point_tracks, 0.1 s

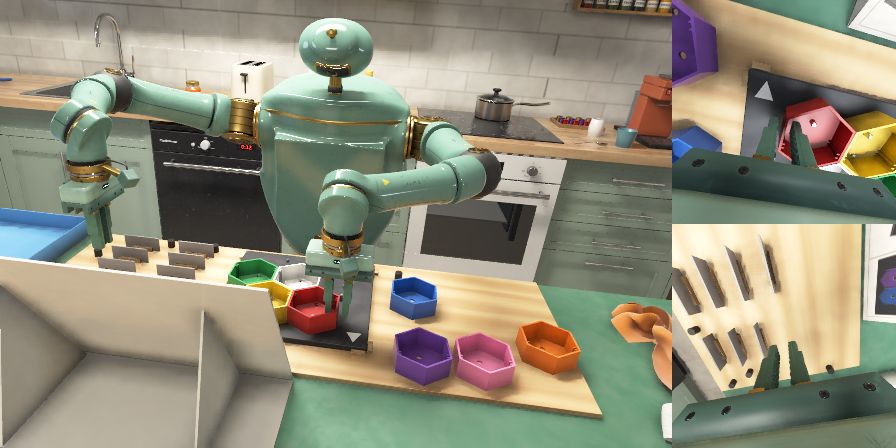R -432 27 858, -6 90 42, -13 41 -90, 14. L 2 147 816, -6 90 43, -99 -11 8, 18. Base. Camera 531, 6 -90 -42
0: (90.2, 176.3, 0.807)
1: (106.4, 233.8, 0.873)
2: (95.7, 242.0, 0.842)
10: (340.5, 246.8, 0.765)
11: (325.3, 305.6, 0.818)
12: (346.7, 308.2, 0.815)
base: (0.000, 0.000, 0.000)

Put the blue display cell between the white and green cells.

0: (90.2, 176.3, 0.807)
1: (106.3, 233.9, 0.873)
2: (95.6, 242.0, 0.842)
10: (340.9, 240.0, 0.760)
11: (325.7, 299.7, 0.813)
12: (347.2, 302.3, 0.810)
